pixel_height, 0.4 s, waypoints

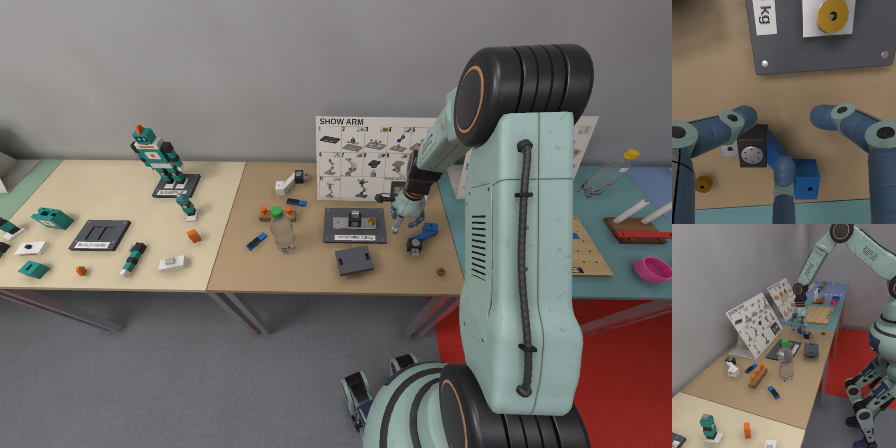R 210 693 490, -3 100 2, 57 0 82, 48, tips 0 -32 147, 28 16 147, -28 16 147. Base. Camera 780, 0 82 58, 100 0 0

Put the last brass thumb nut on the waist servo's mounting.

R441254076498512498501t500500500i500500500m500500500
